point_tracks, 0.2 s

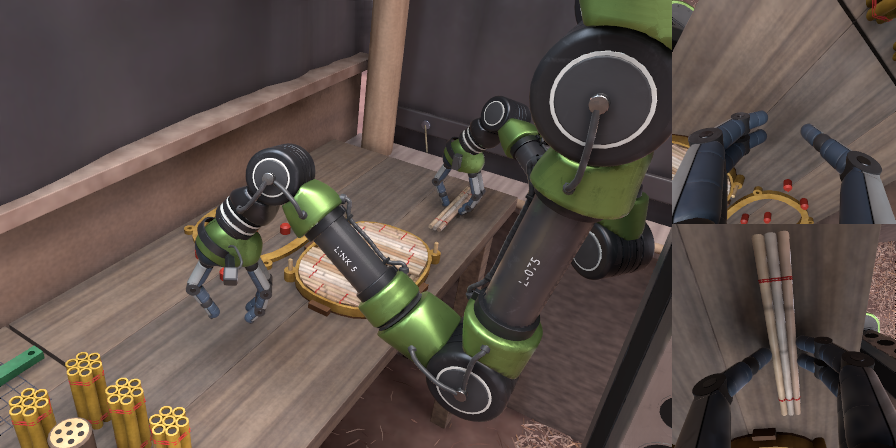R 267 -46 1338, -5 85 53, 83 33 -44, 26, tips 0 -22 145, 12 21 146, -12 22 146. L -153 124 879, -5 85 53, -100 0 -10, 36, tips 0 27 145, 12 -26 147, -12 -26 146. Base. Camera 675, 5 -85 -53
0: (463.1, 153.6, 1.275)
1: (444.8, 199.1, 1.349)
2: (463.9, 205.5, 1.328)
3: (0.000, -0.022, 0.145)
4: (0.012, 0.021, 0.146)
5: (-0.012, 0.022, 0.146)
10: (228.0, 239.6, 0.816)
11: (212.0, 307.8, 0.876)
12: (250.5, 307.3, 0.882)
13: (0.000, 0.027, 0.145)
14: (0.012, -0.026, 0.147)
15: (-0.012, -0.026, 0.146)
base: (0.000, 0.000, 0.000)

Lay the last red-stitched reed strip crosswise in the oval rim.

0: (450.3, 152.0, 1.265)
1: (435.6, 199.0, 1.335)
2: (448.6, 203.3, 1.322)
3: (0.000, -0.019, 0.145)
4: (0.012, 0.019, 0.146)
5: (-0.012, 0.020, 0.146)
10: (228.0, 239.5, 0.816)
11: (211.8, 307.6, 0.876)
12: (250.6, 307.2, 0.882)
13: (0.000, 0.026, 0.145)
15: (-0.012, -0.027, 0.147)
